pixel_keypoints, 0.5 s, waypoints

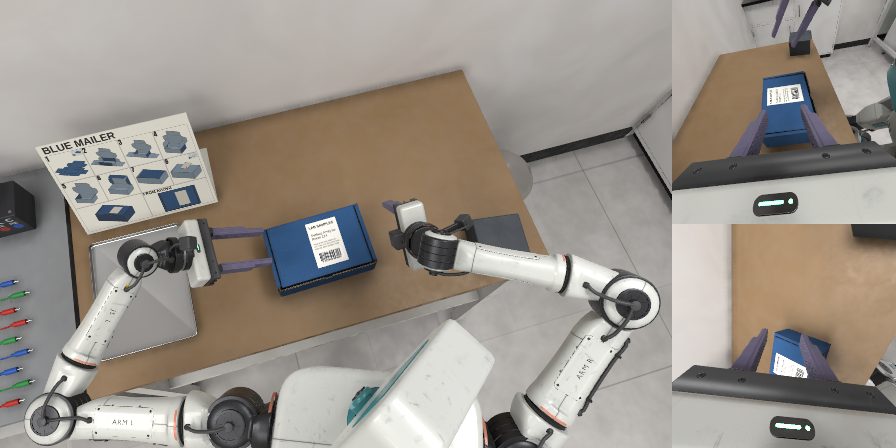R 125 -10 1075, -19 -22 96, 25 93 26, 60. L -164 51 1054, 78 -5 62, 31 90 -32, 61. Base. Camera 1181, 1 -37 -93

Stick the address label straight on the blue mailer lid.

R574508500553464500560514500 L371541498427559498418509499
